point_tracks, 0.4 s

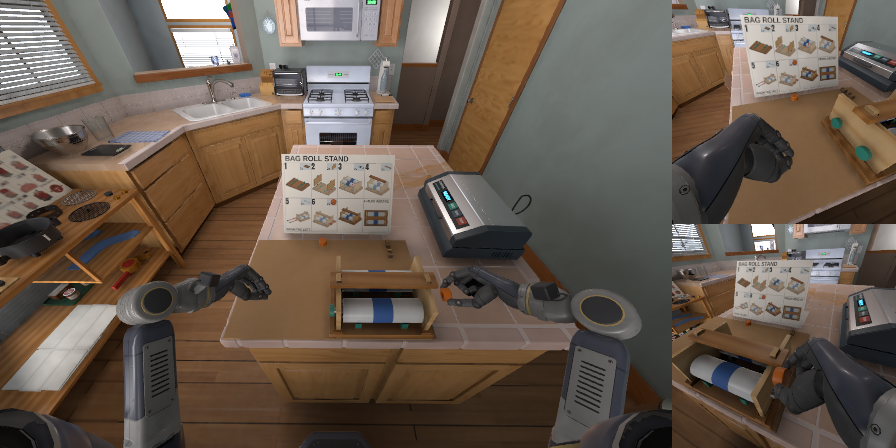R 268 171 528, -64 57 52, -7 -71 70, 8, tips 15 36 122, 14 73 124, 6 45 63, -10 43 56, -22 42 51. L -182 177 568, 60 60 52, -1 66 -75, 0, tips 14 -42 123, 21 -51 125, 3 -49 125, -12 -51 122, -28 -53 109. Base. Head 0 41. Camera 1534, 0 -75 -66
0: (500.8, 272.5, 0.466)
1: (451.3, 301.3, 0.519)
2: (446.3, 290.1, 0.538)
3: (0.015, 0.036, 0.122)
4: (0.014, 0.073, 0.124)
5: (0.006, 0.045, 0.063)
6: (-0.010, 0.043, 0.056)
7: (-0.022, 0.042, 0.051)
10: (222.5, 269.4, 0.506)
11: (262.5, 296.3, 0.561)
12: (264.4, 289.2, 0.576)
13: (0.014, -0.042, 0.123)
14: (0.021, -0.051, 0.125)
15: (0.003, -0.049, 0.125)
16: (-0.012, -0.051, 0.122)
17: (-0.028, -0.053, 0.109)
base: (0.000, 0.000, 0.000)
head: (0.001, 0.721)

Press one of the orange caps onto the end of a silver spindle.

0: (503.4, 290.1, 0.523)
1: (454.0, 310.2, 0.567)
2: (451.0, 302.9, 0.582)
3: (0.020, 0.072, 0.100)
4: (0.027, 0.015, 0.090)
10: (261.4, 287.3, 0.520)
11: (297.0, 311.6, 0.575)
12: (298.0, 304.4, 0.590)
13: (0.014, -0.043, 0.123)
14: (0.021, -0.049, 0.125)
15: (0.004, -0.049, 0.124)
17: (-0.028, -0.054, 0.109)
head: (0.001, 0.720)
